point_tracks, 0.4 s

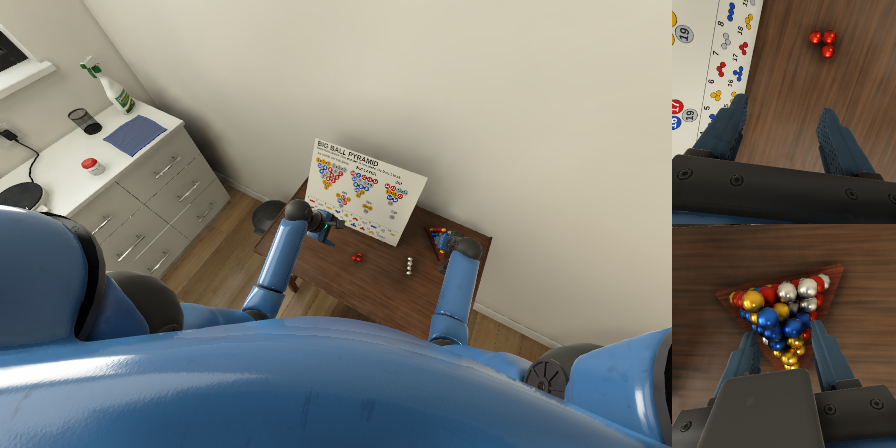R 414 70 923, 17 -2 98, 95 28 -16, 51. L -5 33 872, 44 29 85, -36 92 -13, 68. Base. Head 9 62. Camera 903, 0 -47 -88
0: (454.8, 245.2, 0.805)
1: (435.4, 238.8, 0.929)
2: (454.6, 244.4, 0.917)
10: (316.5, 222.5, 0.771)
11: (329.2, 243.9, 0.867)
12: (338.0, 220.9, 0.878)
base: (0.000, 0.000, 0.000)
head: (0.150, 1.078)

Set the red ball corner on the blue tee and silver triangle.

0: (455.4, 245.3, 0.799)
1: (436.9, 239.2, 0.922)
2: (454.0, 244.2, 0.912)
